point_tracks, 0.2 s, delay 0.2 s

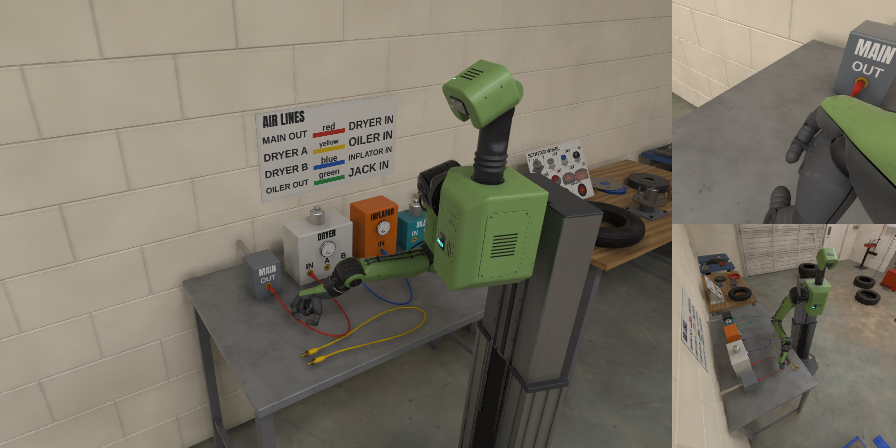R -99 294 1457, -28 96 6, -75 -26 60, 15, tips 17 26 107, 17 68 108, 7 43 74, -10 40 66. Base. Camera 986, 0 -89 -45
0: (312.6, 283.7, 1.450)
1: (305.7, 324.4, 1.447)
2: (297.4, 319.9, 1.468)
3: (0.017, 0.026, 0.107)
4: (0.017, 0.068, 0.108)
5: (0.007, 0.043, 0.074)
6: (-0.010, 0.040, 0.066)
base: (0.000, 0.000, 0.000)

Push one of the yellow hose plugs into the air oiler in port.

0: (321.1, 302.3, 1.423)
1: (317.7, 344.0, 1.423)
2: (307.3, 340.2, 1.437)
3: (0.017, 0.025, 0.107)
5: (0.007, 0.044, 0.073)
6: (-0.010, 0.041, 0.066)
